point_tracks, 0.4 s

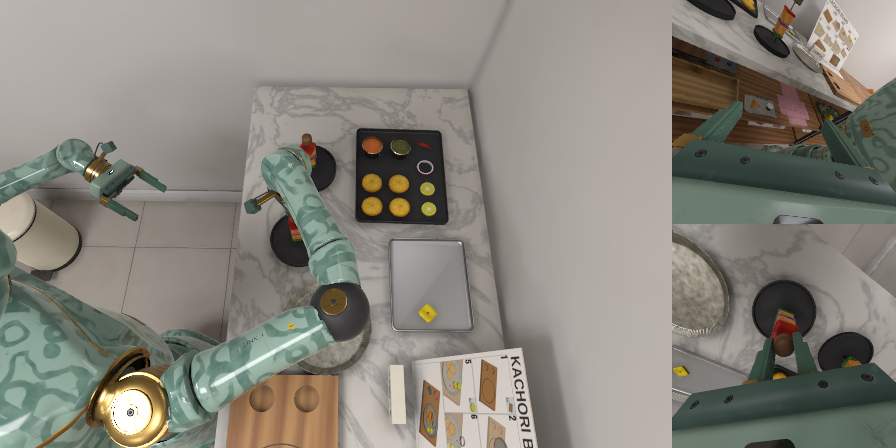R -95 -19 970, -1 40 92, -68 -68 29, 25. L -483 -59 1079, 83 53 14, -30 64 -71, 110. Base. Camera 1039, 1 -40 -92
0: (289.6, 190.3, 0.860)
1: (300.4, 221.6, 0.964)
2: (287.7, 208.4, 0.977)
10: (104.1, 174.5, 1.062)
11: (130.5, 216.2, 1.033)
12: (161.5, 185.4, 1.125)
base: (0.000, 0.000, 0.000)

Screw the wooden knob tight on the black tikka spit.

0: (289.8, 190.3, 0.861)
1: (302.8, 223.7, 0.962)
2: (285.7, 206.3, 0.979)
10: (104.2, 174.5, 1.062)
11: (130.6, 216.2, 1.033)
12: (161.6, 185.4, 1.125)
